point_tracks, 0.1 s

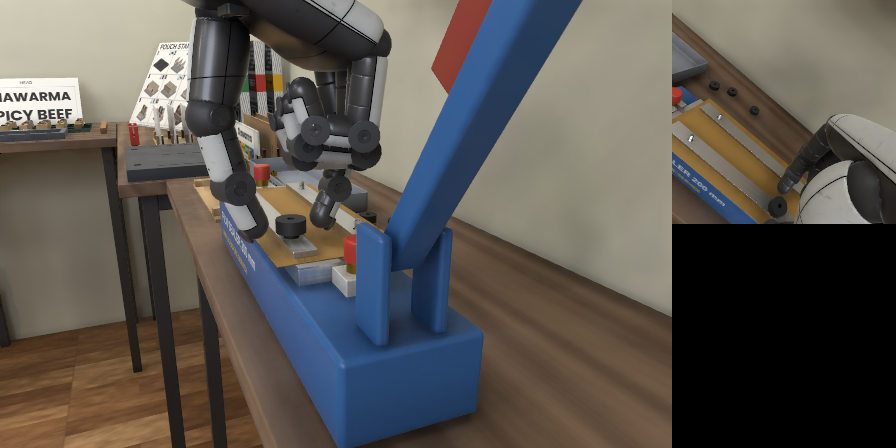R -34 -12 372, 0 95 30, 88 -14 45, 18, tips 21 39 176, 22 94 178, 9 62 104, -14 58 93, -31 56 84. Base. Camera 205, 0 -95 -31
0: (282.6, 33.3, 0.336)
1: (263.9, 210.7, 0.363)
2: (311.6, 204.0, 0.380)
3: (0.021, 0.039, 0.176)
4: (0.022, 0.094, 0.178)
5: (0.009, 0.062, 0.104)
6: (-0.014, 0.058, 0.093)
7: (-0.031, 0.056, 0.084)
base: (0.000, 0.000, 0.000)

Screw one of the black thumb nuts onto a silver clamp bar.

0: (283.3, 33.8, 0.335)
1: (268.1, 213.4, 0.359)
2: (308.4, 203.2, 0.384)
4: (0.022, 0.093, 0.178)
5: (0.009, 0.062, 0.105)
6: (-0.014, 0.057, 0.093)
